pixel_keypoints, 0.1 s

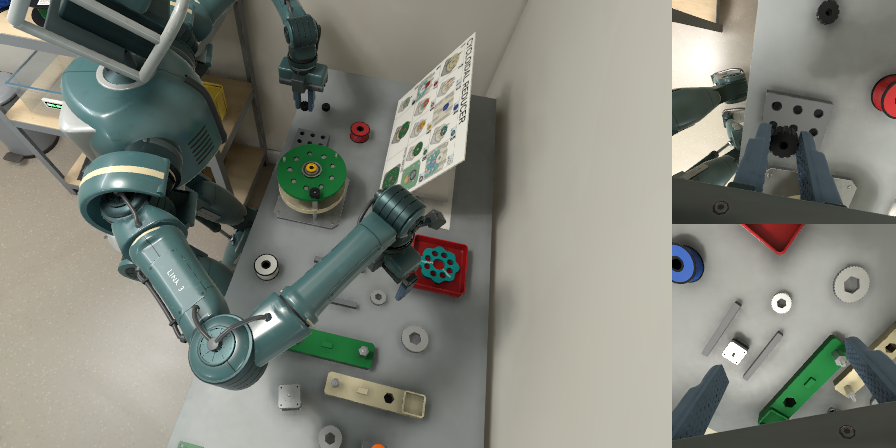R 84 88 766, -3 51 86, 61 69 -39, 106. L -82 -313 1066, -3 50 86, 97 24 -11, 24. Base. Camera 883, 3 -51 -86

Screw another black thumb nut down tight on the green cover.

R553523500 L463269478472328482458326479 B500500500
